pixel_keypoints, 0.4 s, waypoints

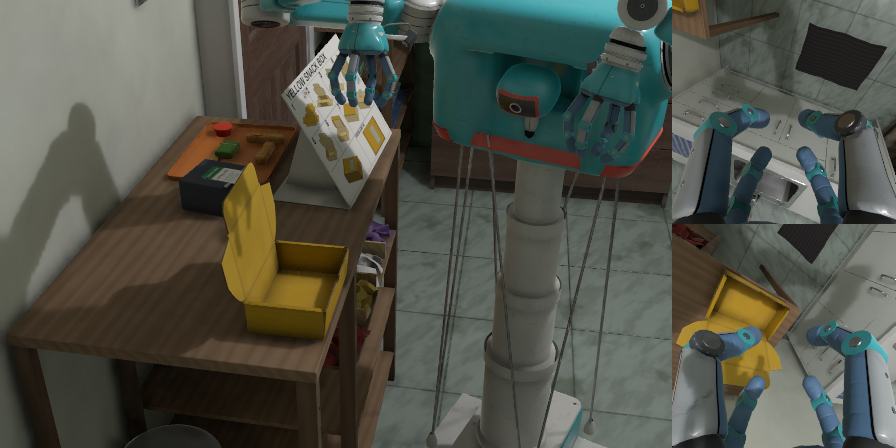R 43 -214 1472, -4 98 19, -38 16 -91, 55, tips 0 -34 123, 34 0 123, 0 34 123, -34 0 123. L 379 -112 1283, -26 92 29, 62 -7 78, 38, tips 0 26 123, 26 0 123, 0 -25 123, -26 0 123. Base. Camera 953, -2 -86 -51

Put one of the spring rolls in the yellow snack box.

R528206499532312499517313499t500501499i499500500m500500500r500500500 L780271499760388501744388498t500499500i500500500m500500500r500500500 B494509382
